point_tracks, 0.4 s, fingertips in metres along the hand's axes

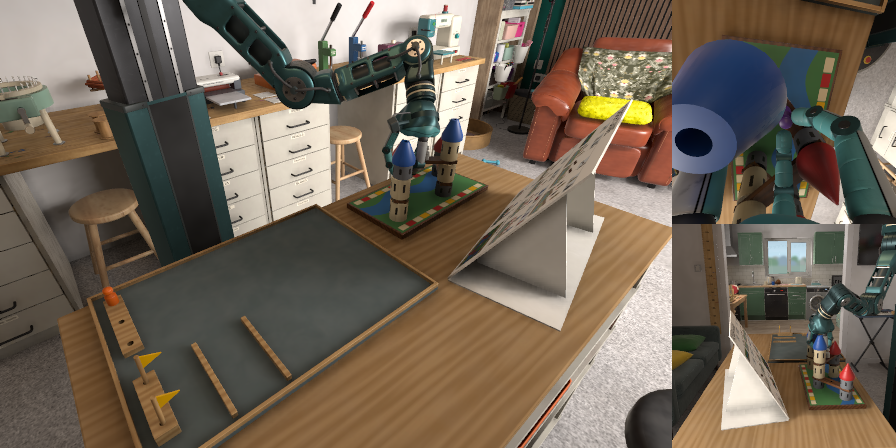R 155 -120 831, -15 83 53, -28 -55 79, 19, tips 0 -18 152, 16 9 152, -15 9 152. Base. Camera 470, -2 -83 -56
0: (417.2, 118.6, 0.767)
1: (406.6, 174.3, 0.815)
2: (399.2, 166.8, 0.846)
3 thumb: (0.000, -0.018, 0.152)
4 index: (0.016, 0.009, 0.152)
5 middle: (-0.015, 0.009, 0.152)
base: (0.000, 0.000, 0.000)

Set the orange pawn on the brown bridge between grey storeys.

0: (419.8, 108.1, 0.756)
1: (409.0, 165.4, 0.803)
2: (401.3, 157.8, 0.835)
4 index: (0.017, 0.009, 0.152)
5 middle: (-0.016, 0.009, 0.152)
